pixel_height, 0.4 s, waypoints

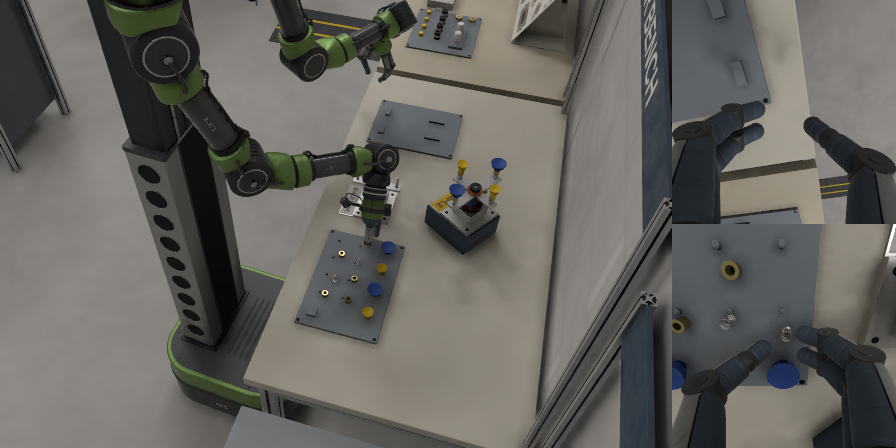R 101 1321 1074, 0 100 0, 21 0 98, 23, tips 0 -21 146, 12 19 147, -12 19 147. L 134 1253 1691, -1 100 0, -83 -1 55, 36, tips 0 27 145, 12 -26 147, -12 -26 146. Base. Camera 1374, 1 76 65, 100 -1 0

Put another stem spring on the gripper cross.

R369243027t500500500i500500500m500500500 L375072121500500500499t500500500i500500500m500500500 B500500500
